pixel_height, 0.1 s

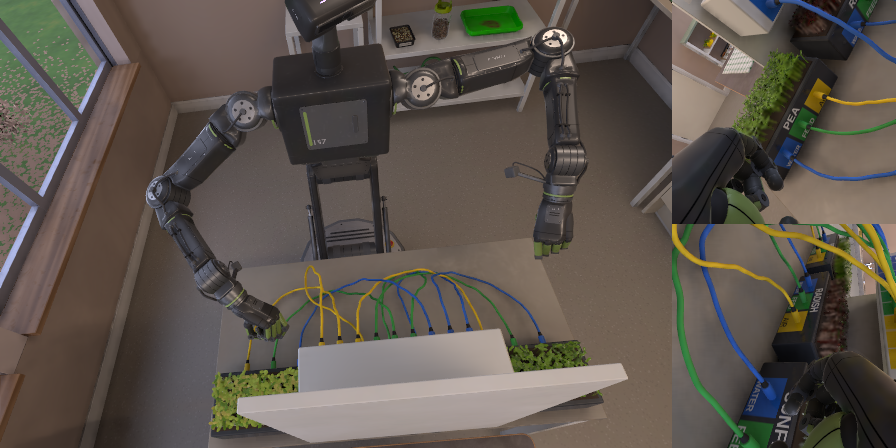R -265 937 275, -1 81 -59, 100 -1 -3, 13, tips 17 27 107, 17 66 108, 6 44 74, -10 40 66, -22 40 58. L 421 843 458, 18 98 -6, 36 0 93, 12, tips 17 -28 107, 17 -67 108, 6 -43 74, -10 -40 66, -21 -39 59. Base. Camera 1035, -8 83 55, 100 10 0

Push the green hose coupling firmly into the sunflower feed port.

R263330123510516498499t500500500i500500500m500500500r500500500l501500501 L538247192500500500499t500500500i500500500m500500500r500500500l501500500
